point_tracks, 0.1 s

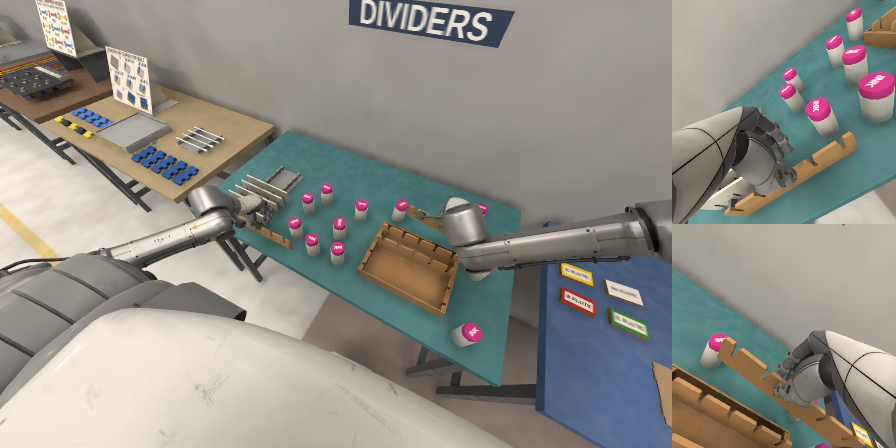R 334 -5 702, 10 44 89, 50 -80 33, 1, tips 17 43 134, 25 61 135, 6 60 134, -11 44 71. L -262 -4 798, 1 59 80, -48 71 -52, 22, tips 15 -32 134, 26 -69 135, 7 -69 135, -11 -43 71. Base. Camera 735, 0 -59 -81
0: (456.0, 201.4, 0.594)
1: (440.4, 224.2, 0.698)
2: (442.7, 218.8, 0.705)
3: (0.017, 0.043, 0.134)
4: (0.025, 0.061, 0.135)
5: (0.006, 0.060, 0.134)
6: (-0.011, 0.044, 0.071)
10: (250.9, 199.0, 0.701)
11: (257.5, 226.1, 0.787)
12: (265.1, 217.8, 0.809)
13: (0.015, -0.032, 0.134)
14: (0.026, -0.069, 0.135)
15: (0.007, -0.069, 0.135)
16: (-0.011, -0.043, 0.071)
base: (0.000, 0.000, 0.000)

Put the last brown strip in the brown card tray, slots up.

0: (441.1, 213.7, 0.580)
1: (428.3, 233.1, 0.686)
2: (430.8, 227.7, 0.692)
3: (0.019, 0.055, 0.130)
4: (0.024, 0.055, 0.133)
5: (0.006, 0.055, 0.131)
6: (-0.011, 0.043, 0.072)
10: (250.8, 198.8, 0.702)
11: (257.4, 225.9, 0.788)
12: (265.0, 217.7, 0.809)
13: (0.016, -0.032, 0.134)
